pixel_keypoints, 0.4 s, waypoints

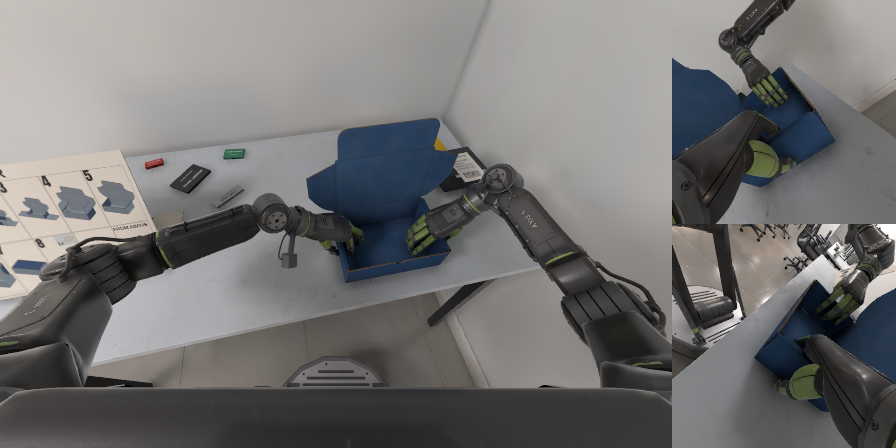R 265 55 697, 0 56 83, -96 24 -17, 55, tips 15 39 125, 23 109 123, 5 110 124, -15 109 121, -29 105 102. L 14 67 661, 20 53 82, -96 26 7, 30, tips 16 -35 126, 24 -68 129, 3 -91 128, -12 -66 122, -31 -88 110. Base. Head 0 55. Camera 1418, 0 -57 -82

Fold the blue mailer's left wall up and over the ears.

R612496514607528509587537514t501501500i500500500m500491505r499500500l500500500 L495503510499541508509537510t489482492i497499499m500516500r498510499l499498499 B500499500
